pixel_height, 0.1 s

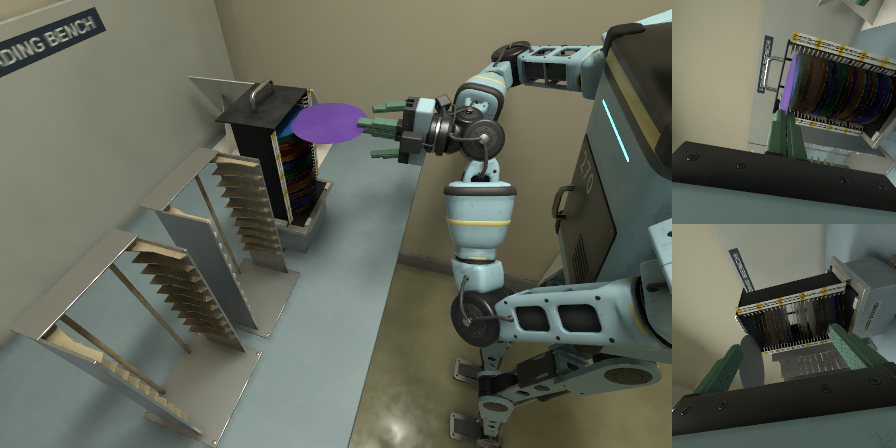R 77 434 695, -100 0 -6, 0 100 0, 110. L 38 338 568, -95 0 31, 0 100 0, 0. Base. Camera 694, -3 73 68, 100 4 0

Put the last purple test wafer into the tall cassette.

R376132260 L351119357500501500500
